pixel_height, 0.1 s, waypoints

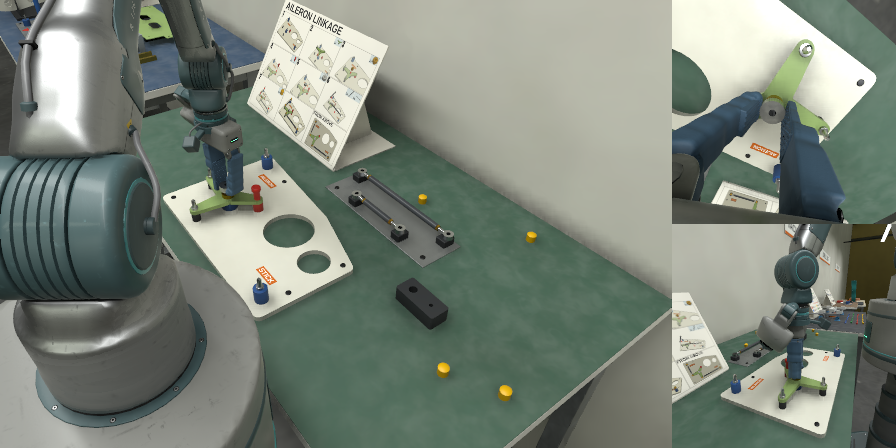R -238 627 895, -1 100 -1, -75 0 66, 28. Base. Camera 684, 0 64 77, 100 1 0

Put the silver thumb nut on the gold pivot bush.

R227182055500587499472 B500499500
